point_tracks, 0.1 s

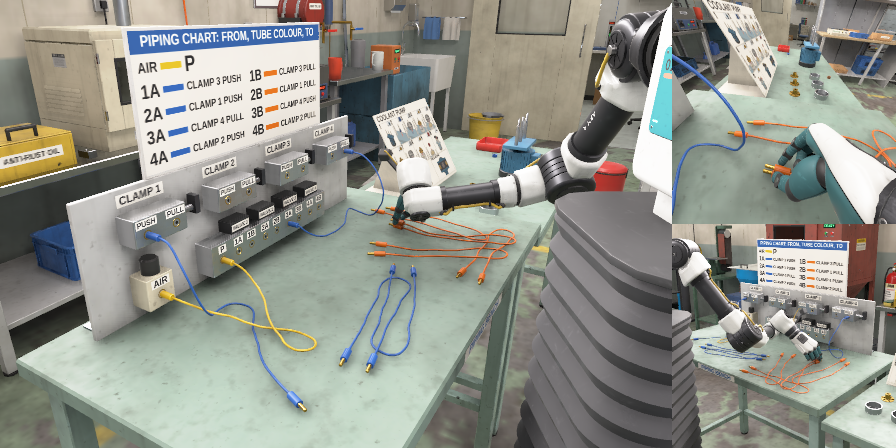R 165 -12 1345, -36 67 65, 70 -26 66, 2, tips 16 34 124, 16 60 125, 6 43 71, -10 40 63, -21 39 57. Base. Camera 528, 1 -92 -38
0: (420.5, 185.2, 1.266)
1: (396.1, 219.3, 1.337)
2: (401.4, 217.1, 1.352)
3: (0.016, 0.034, 0.124)
4: (0.016, 0.060, 0.125)
5: (0.006, 0.043, 0.071)
6: (-0.010, 0.040, 0.063)
7: (-0.021, 0.039, 0.057)
base: (0.000, 0.000, 0.000)

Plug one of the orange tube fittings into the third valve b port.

0: (420.6, 185.9, 1.267)
1: (396.4, 219.9, 1.339)
2: (401.2, 217.9, 1.352)
3: (0.016, 0.037, 0.123)
4: (0.017, 0.056, 0.123)
5: (0.006, 0.044, 0.070)
6: (-0.010, 0.041, 0.062)
7: (-0.021, 0.040, 0.056)
